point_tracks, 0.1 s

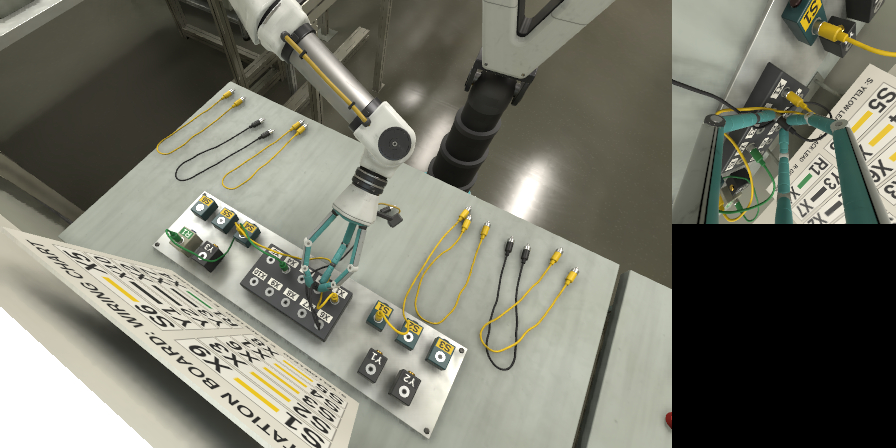R -31 115 634, -41 87 26, -30 13 -94, 20, tips 0 -22 199, 7 7 198, -15 8 202. Base. Camera 688, -2 -46 -89
0: (345.1, 228.3, 0.604)
1: (322.5, 279.3, 0.653)
2: (315.3, 285.5, 0.616)
3: (0.000, -0.022, 0.199)
4: (0.007, 0.007, 0.198)
5: (-0.015, 0.008, 0.202)
base: (0.000, 0.000, 0.000)

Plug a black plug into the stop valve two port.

0: (345.0, 228.5, 0.605)
1: (321.2, 280.5, 0.647)
2: (316.7, 284.3, 0.624)
3: (0.000, -0.020, 0.199)
4: (0.008, 0.007, 0.198)
5: (-0.011, 0.007, 0.199)
